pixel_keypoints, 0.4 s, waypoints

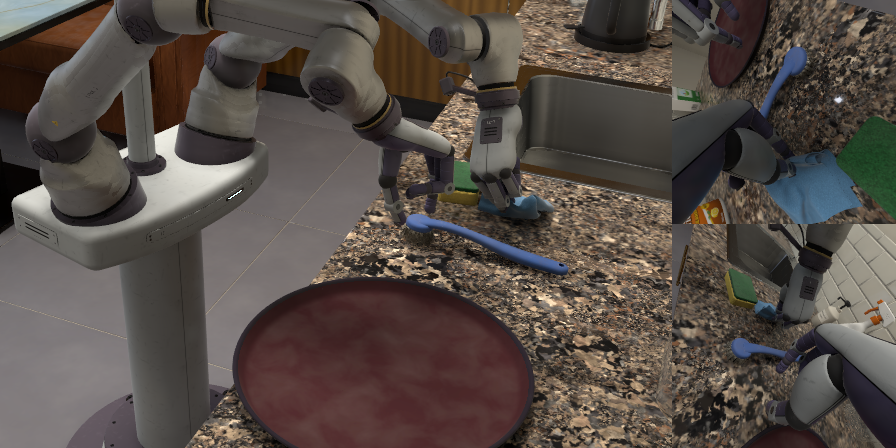R 111 -19 1203, 8 92 39, 86 -26 43, 18, tips 16 23 137, 25 79 138, 6 36 99, -11 31 88. L 262 -34 1357, 41 70 59, 35 -71 61, 0, tips 15 -43 138, 23 -55 138, 5 -34 85, -11 -28 70. Camera 694, 4 -86 -51

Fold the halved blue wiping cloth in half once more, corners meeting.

R576352500t500500501i499500500m500500500r500500500 L637400495665475497662489498t505463483i497533481m500501496r500500500
